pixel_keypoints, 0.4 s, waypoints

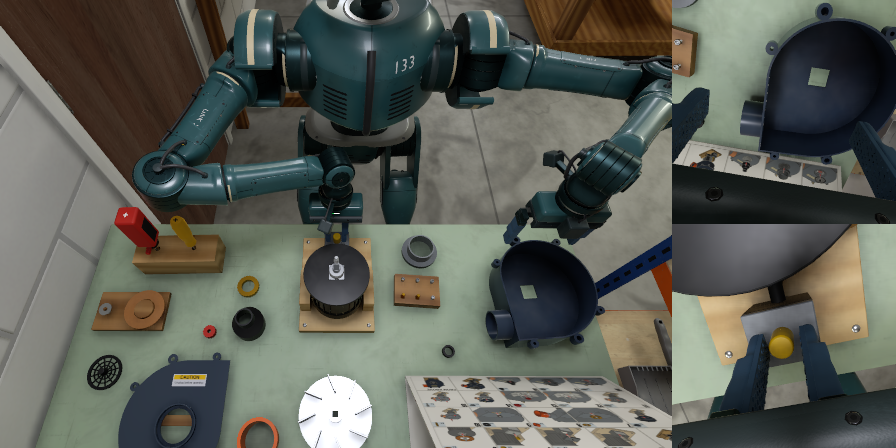R 1 27 881, 1 64 77, -100 0 1, 25. L 388 25 723, 1 50 87, 100 1 -1, 110. Base. Camera 1635, -1 -50 -87

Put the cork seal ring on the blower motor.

R499462497511515498489515498 L736466501
